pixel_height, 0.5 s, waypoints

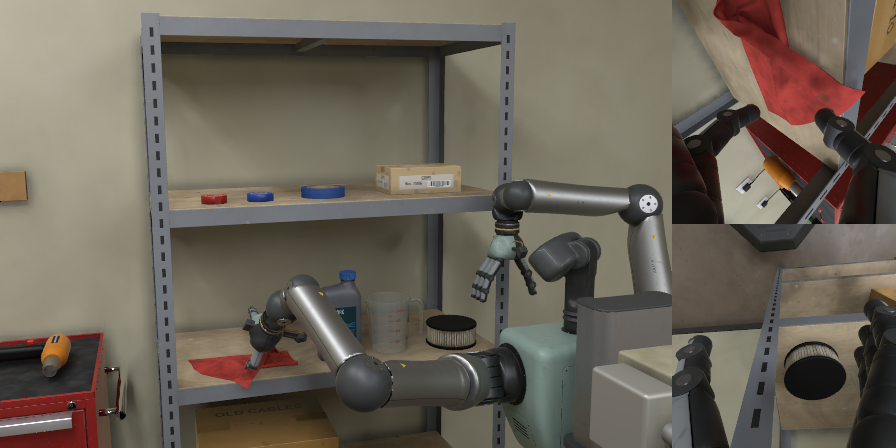R 419 434 1685, 0 100 0, -96 0 -27, 126, tips 0 -75 145, 23 74 147, 0 74 147, -23 74 147. L -210 552 1606, -39 64 66, -10 68 -72, 48, tips 0 37 145, 23 -102 130, 0 -29 147, -23 -102 129. Camera 623, 0 15 99, 100 1 0

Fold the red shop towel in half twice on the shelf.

R505290189500500500500 L246361056527500470492t500493500i500499499m500501500r500499500
